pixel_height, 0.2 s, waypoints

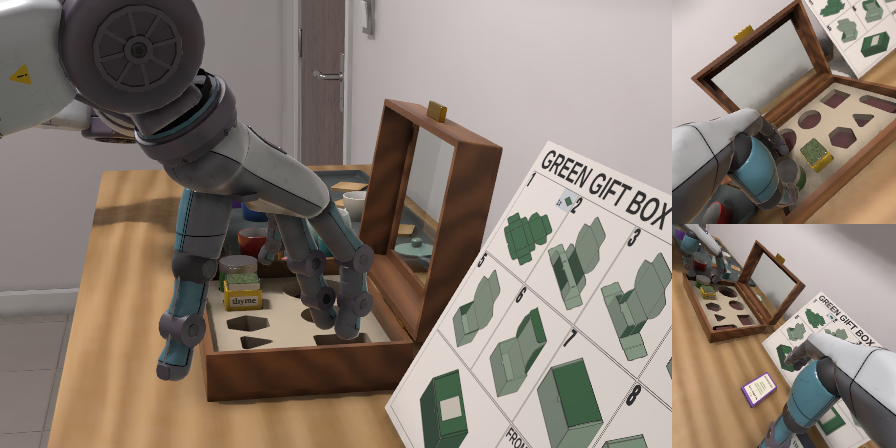R -52 259 672, 0 100 0, 74 0 67, 119, tips 21 -14 152, 30 130 154, 6 130 155. L -117 342 1173, 1 100 -1, -100 1 0, 51, tips 21 -22 153, 30 -93 155, 5 -94 155. Base. Camera 423, 0 26 97, 100 -1 0

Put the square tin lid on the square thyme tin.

R258331164t500500500m500500500 L239221111500500500499t500500500i500500500m500500500 B500500500
